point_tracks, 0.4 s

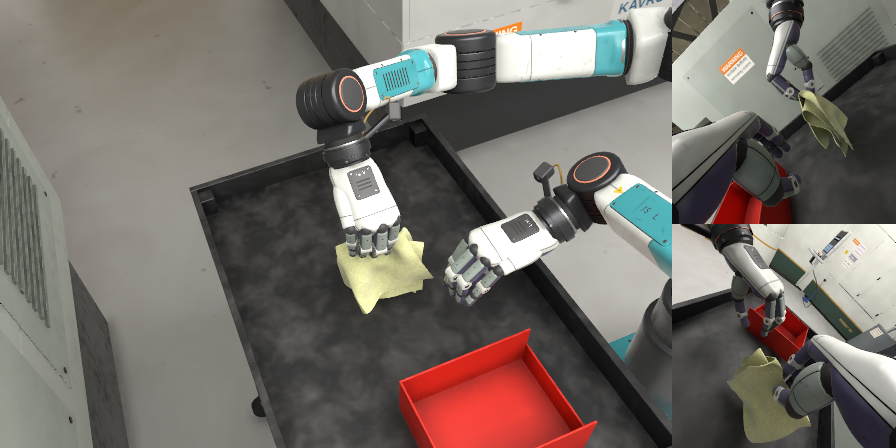R 63 29 922, 8 66 74, 38 67 -64, 0, tips 16 40 121, 21 58 122, 3 53 124, -13 49 120, -28 52 107. L 184 82 903, -33 73 61, 89 1 46, 33, tips 15 -23 122, 21 -71 123, 4 -71 123, -13 -72 120, -27 -73 108. Camera 1698, -8 -66 -74
0: (376.0, 184.2, 0.833)
1: (375.7, 238.3, 0.929)
2: (381.6, 248.0, 0.916)
3: (0.016, 0.040, 0.121)
4: (0.021, 0.058, 0.122)
5: (0.003, 0.053, 0.124)
6: (-0.013, 0.049, 0.120)
7: (-0.028, 0.052, 0.107)
10: (506.5, 218.9, 0.830)
11: (479.7, 280.4, 0.915)
12: (450.0, 281.5, 0.890)
13: (0.015, -0.023, 0.122)
14: (0.021, -0.071, 0.123)
15: (0.004, -0.071, 0.123)
16: (-0.013, -0.072, 0.120)
17: (-0.027, -0.073, 0.108)

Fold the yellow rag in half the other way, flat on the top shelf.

0: (375.2, 182.8, 0.844)
1: (375.1, 239.1, 0.937)
2: (380.9, 248.2, 0.924)
3: (0.018, 0.061, 0.111)
4: (0.020, 0.047, 0.118)
5: (0.005, 0.043, 0.119)
6: (-0.013, 0.049, 0.119)
7: (-0.028, 0.051, 0.107)
10: (506.5, 218.9, 0.830)
11: (479.8, 280.3, 0.915)
12: (450.0, 281.4, 0.890)
13: (0.015, -0.024, 0.122)
